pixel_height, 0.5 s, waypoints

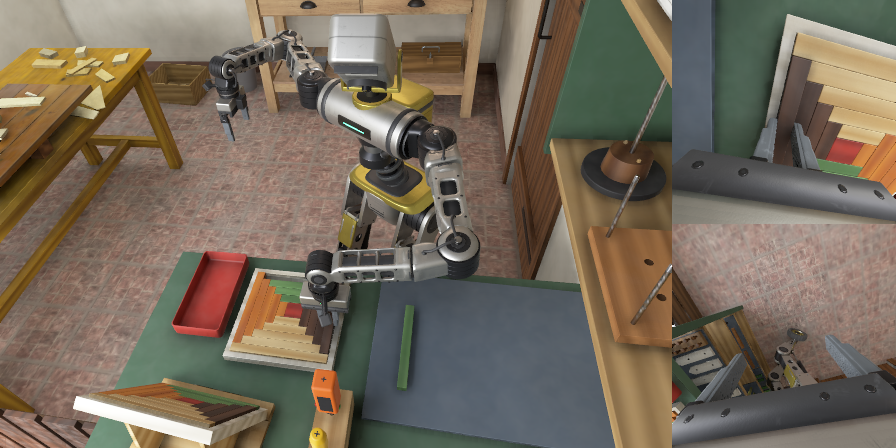R -393 874 1299, 0 100 0, 27 0 96, 110. L -99 1004 635, 0 100 1, -98 0 18, 21. Base. Camera 1049, -6 72 69, 100 8 0

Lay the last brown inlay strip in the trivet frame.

R238125175 L328318044499500500515 B500500500
